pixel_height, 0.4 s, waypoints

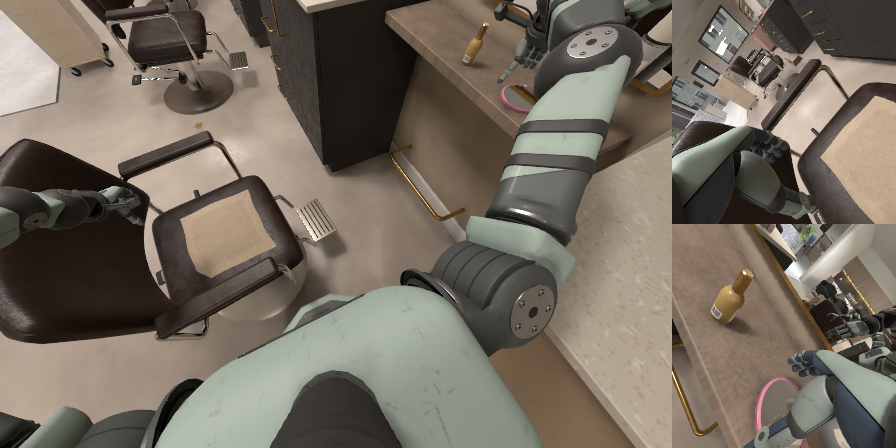R 457 353 606, -1 100 -1, 75 1 66, 81, tips 13 -19 98, 18 98 99, 4 97 101, -10 98 98. L -525 520 287, 0 100 2, 50 2 -86, 64, tips 13 -1 105, 18 -78 105, 4 -77 105, -10 -78 102. Camera 794, 0 90 43, 100 0 0

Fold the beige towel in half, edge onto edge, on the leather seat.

R470071430501476499499t500508505i500482506m500482503r500482505 L136210274500500500499t500500500i500500501m500500500r500499500
